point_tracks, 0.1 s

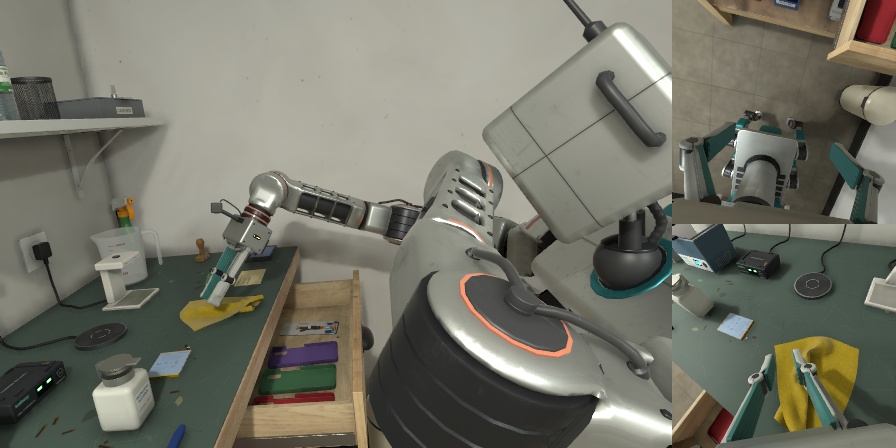R -266 152 912, -45 87 -19, -60 -14 79, 30. L 198 206 603, 14 96 24, 4 -25 97, 144. Camera 1266, -10 -96 -25
0: (239.5, 244.2, 0.935)
1: (216.4, 296.4, 0.893)
2: (207.8, 290.1, 0.932)
10: (467.8, 290.2, 0.574)
11: (459.4, 338.0, 0.683)
12: (491.6, 406.1, 0.524)

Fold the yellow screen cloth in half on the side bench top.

0: (236.1, 246.1, 0.929)
1: (214.0, 299.3, 0.888)
2: (205.5, 292.9, 0.928)
10: (467.8, 290.3, 0.574)
11: (459.4, 338.0, 0.683)
12: (491.6, 406.2, 0.524)
